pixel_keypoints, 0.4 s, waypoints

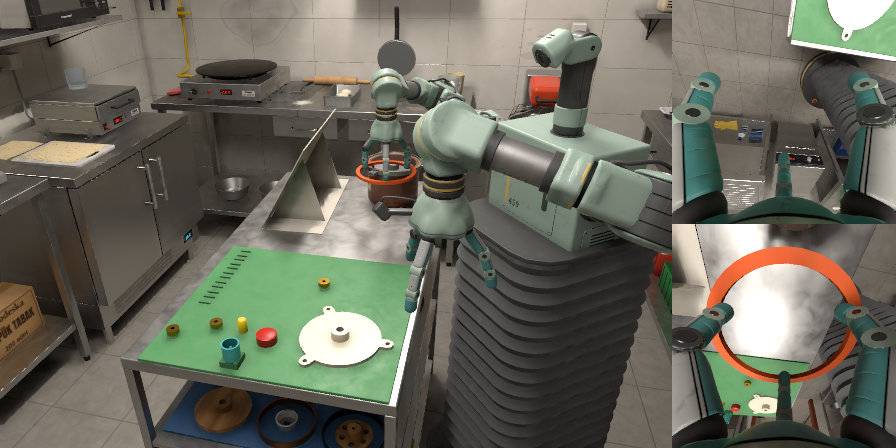R 145 -160 1577, 3 89 45, 82 24 -53, 122, tips 0 -69 147, 59 35 147, -59 35 147. L 160 85 857, 3 89 46, -39 -42 82, 142, tips 0 82 147, 71 -41 147, -71 -41 147. Base. Camera 779, -3 -89 -46

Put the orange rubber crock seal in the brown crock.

R554339563531390563576403560t500483495i521514491m478512491 L604477500 B500500500
